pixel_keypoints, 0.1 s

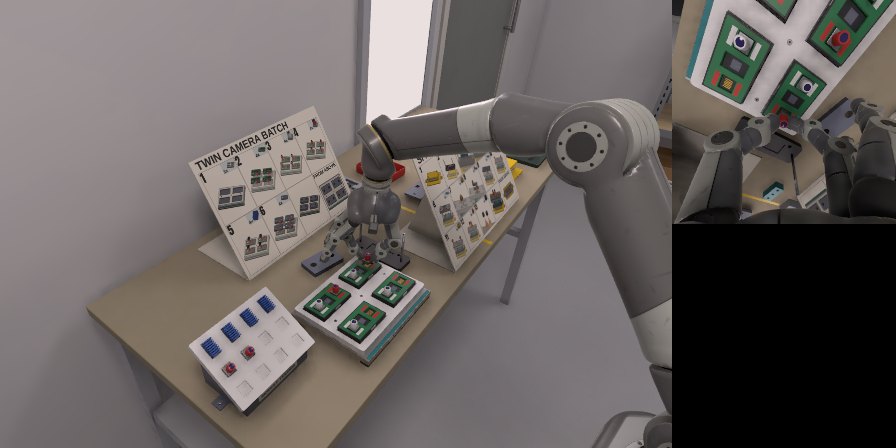R 73 65 1041, -5 80 60, -99 -13 8, 9, tips 0 -17 175, 30 95 176, 0 15 177, -30 95 176. Base. Camera 739, 0 -81 -59

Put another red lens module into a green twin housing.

R536480502535545503527543502t500507497i500500500m500488495r500501500 B500500500
